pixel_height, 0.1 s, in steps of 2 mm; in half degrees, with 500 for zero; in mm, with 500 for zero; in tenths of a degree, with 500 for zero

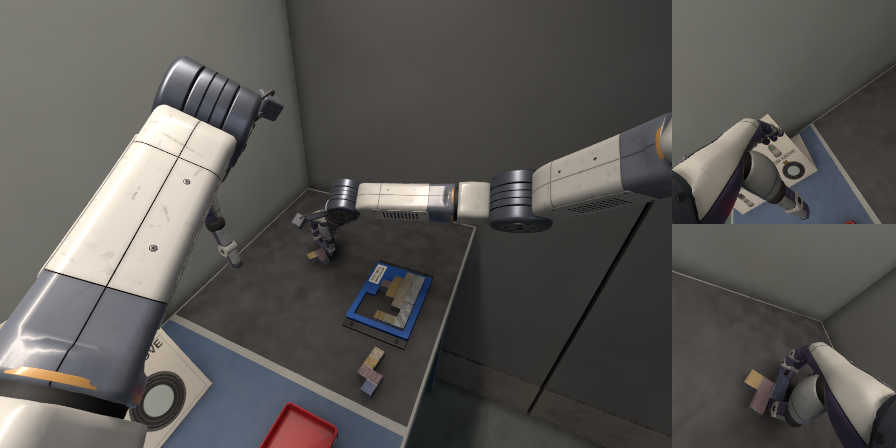R -65 591 689, 0 100 0, -46 0 89, 38, tips 15 20 124, 23 73 125, 6 73 125, -10 41 59, -21 40 54. L -198 291 346, 0 100 0, 89 0 -46, 96, tips 15 12 123, 21 -106 124, 4 -106 125, -13 -107 122, -28 -104 102. Base. Camera 1481, -4 60 80, 100 6 0

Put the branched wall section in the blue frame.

R325241454499490501486t502528492i499486497m500487496r500501498l500500498 L199246595 B500500500
